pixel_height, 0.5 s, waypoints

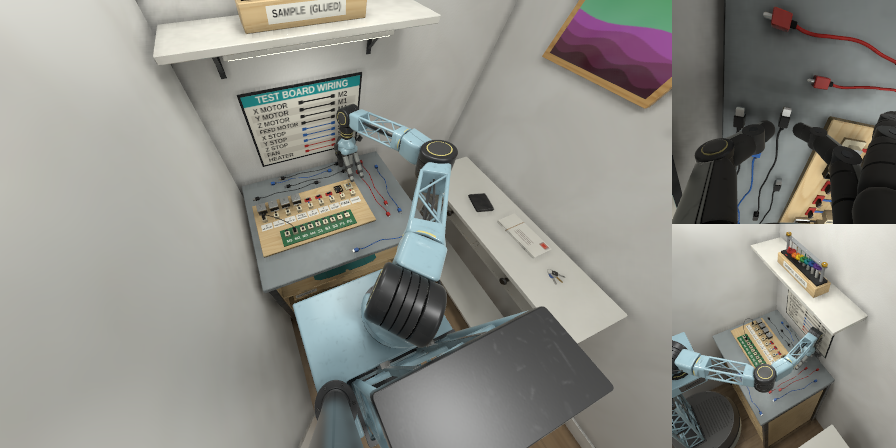R 43 860 921, -4 100 -9, 53 -5 -85, 23, tips 0 -24 175, 30 122 159, 0 22 178, -30 122 159. Base. Camera 902, 0 84 54, 100 0 0

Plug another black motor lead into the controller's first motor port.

R343167025500501500501t500500500i500503498m500501500r500503497
